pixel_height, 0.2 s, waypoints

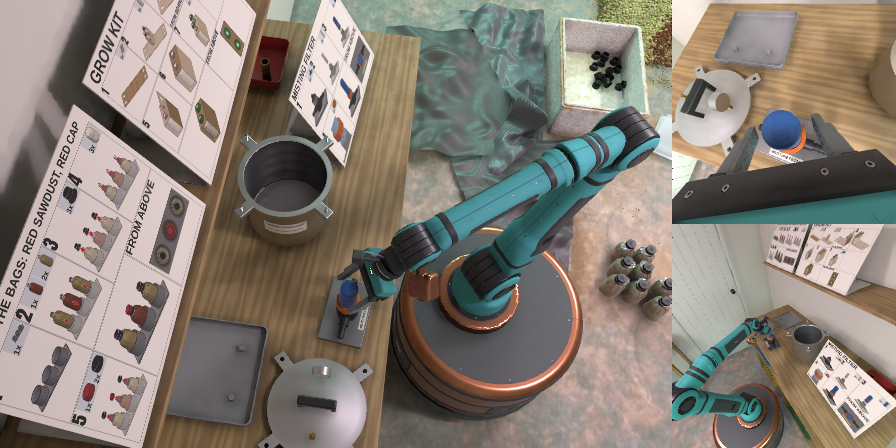R 59 1402 526, -61 78 -18, -28 0 96, 75. Base. Camera 1546, 2 89 45, 100 -2 0

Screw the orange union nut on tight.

R348294128500502500503 B500499501
